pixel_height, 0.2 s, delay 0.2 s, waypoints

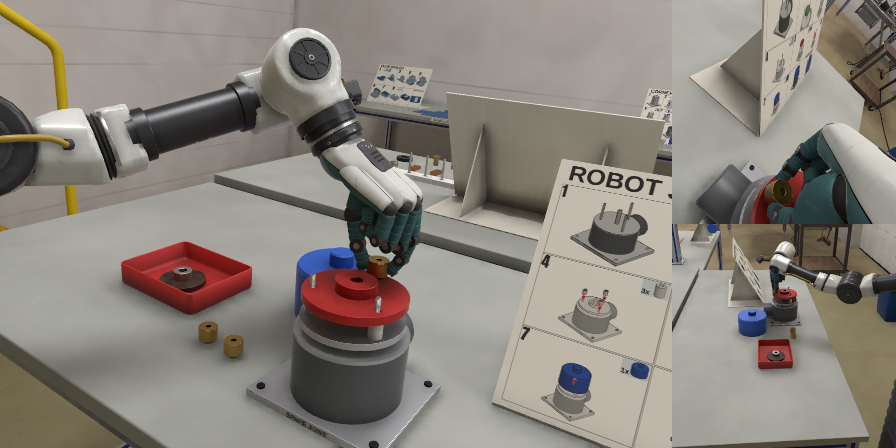R 66 236 557, 0 100 1, 91 1 -40, 8, tips 12 30 124, 16 63 125, 6 44 63, -10 41 57, -22 42 52. Base. Camera 387, 3 33 94, 100 -8 0

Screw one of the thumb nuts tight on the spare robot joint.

R379260151499525500492t505512497i501488497m500500500r500501499l500500499 B500500500
